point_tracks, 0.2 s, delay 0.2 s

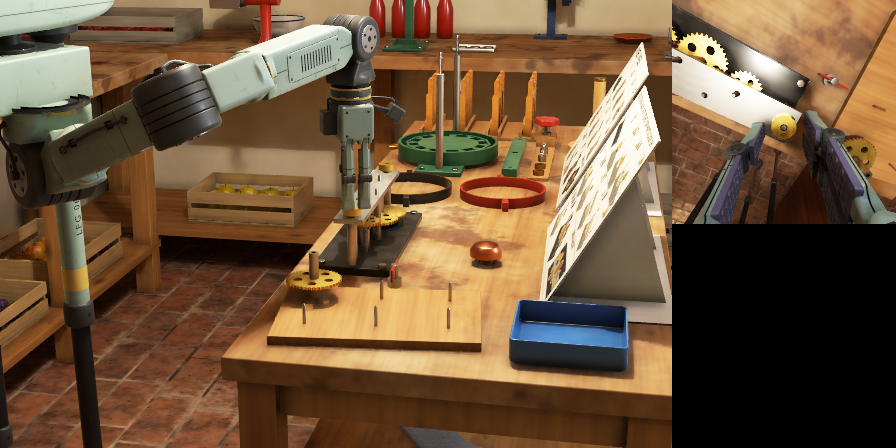R 25 -48 1769, 1 96 29, 24 28 -93, 42. Base. Camera 603, -1 -96 -29
0: (349.9, 118.0, 1.734)
1: (345.9, 187.8, 1.798)
2: (355.7, 197.8, 1.740)
base: (0.000, 0.000, 0.000)

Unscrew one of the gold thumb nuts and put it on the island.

0: (350.4, 126.6, 1.737)
1: (346.2, 195.9, 1.801)
2: (356.0, 206.2, 1.743)
